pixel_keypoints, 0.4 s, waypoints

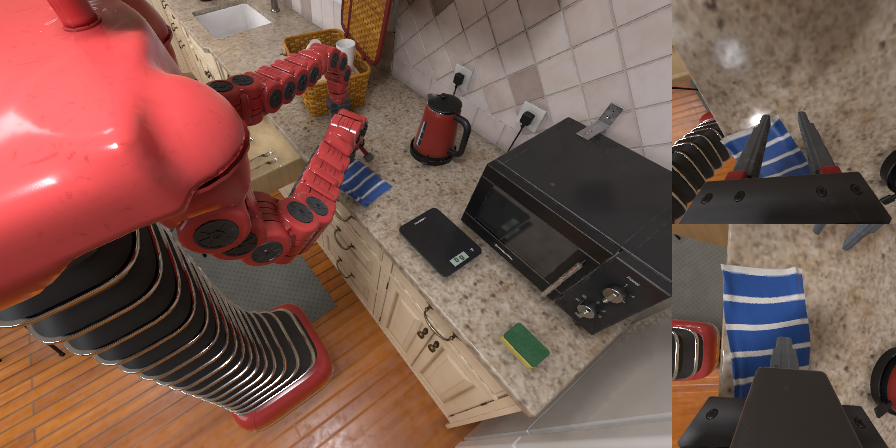R 54 -236 1162, 1 23 97, 81 -57 12, 0. L 13 -379 1256, 3 59 81, 92 -33 21, 40. Camera 1811, -4 -59 -81

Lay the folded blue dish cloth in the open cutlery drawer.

R516382496510409495520399498 L501319498509356499495362497
